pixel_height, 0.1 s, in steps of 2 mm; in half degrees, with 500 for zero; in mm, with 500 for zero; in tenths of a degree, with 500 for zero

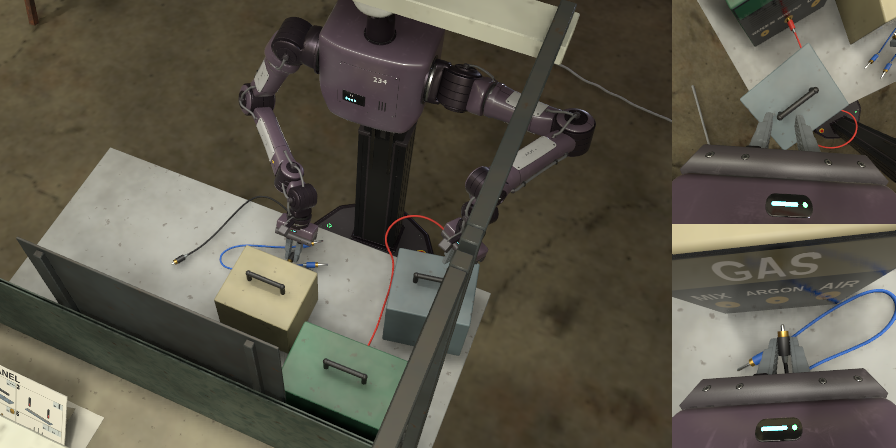R -117 1980 1137, -16 92 -36, -91 0 41, 17. L 296 1704 952, -18 98 -11, -56 -1 83, 32. Base. Camera 2046, 0 85 53, 100 0 0

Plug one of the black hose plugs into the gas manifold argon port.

R292255032499500500483 L451264171500500500500 B500500500
